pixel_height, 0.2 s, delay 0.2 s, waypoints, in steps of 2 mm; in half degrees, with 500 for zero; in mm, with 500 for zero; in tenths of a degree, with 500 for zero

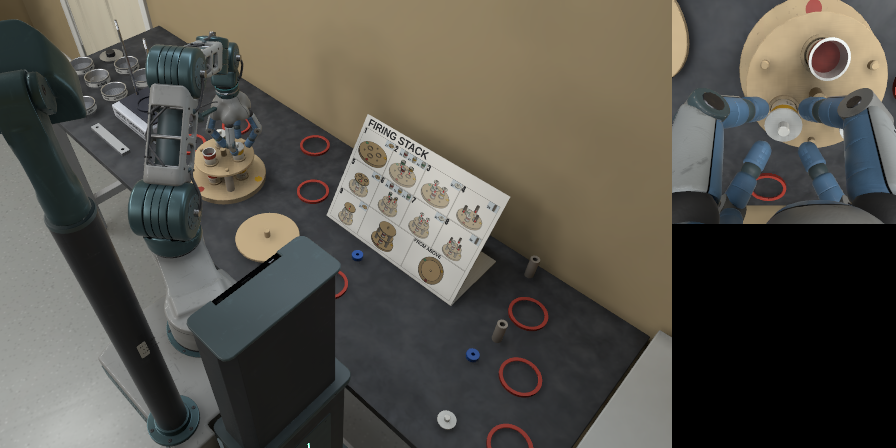R -270 1002 1207, 0 100 0, 0 0 100, 48, tips 0 -33 158, 32 0 158, 0 35 157, -32 0 157. Base. Camera 1907, 0 74 67, 100 0 0

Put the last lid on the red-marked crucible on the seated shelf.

R238133471500501500498t500500500i500500500m500498500r500500500 B500500500
